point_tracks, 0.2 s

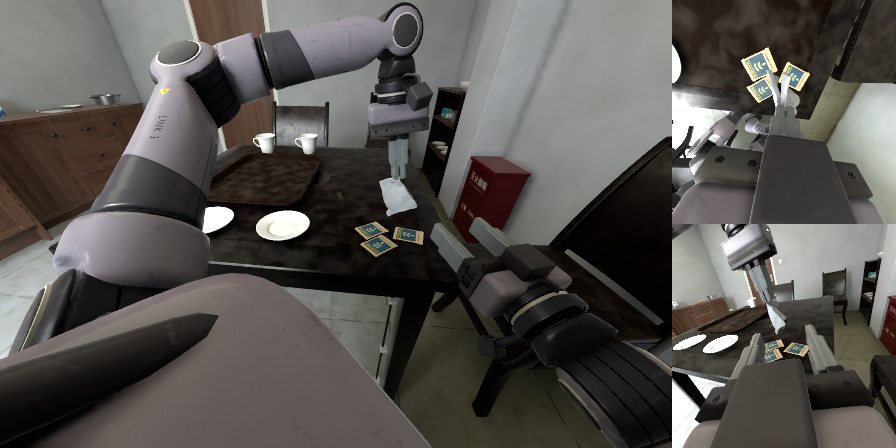R 189 12 351, -23 -60 76, 97 -13 19, 60. L 121 -103 447, 16 84 52, 98 -10 -14, 2. Camera 1081, 0 -84 -55
0: (526.9, 297.7, 0.259)
1: (435.6, 234.3, 0.343)
2: (481.0, 227.2, 0.358)
10: (395.9, 101.3, 0.384)
11: (403.0, 169.2, 0.445)
12: (391.5, 170.7, 0.448)

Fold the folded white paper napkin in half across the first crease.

0: (526.4, 297.4, 0.259)
1: (435.3, 234.2, 0.343)
2: (480.7, 227.1, 0.358)
10: (369.5, 107.4, 0.424)
11: (386.4, 167.8, 0.478)
12: (375.9, 170.0, 0.485)
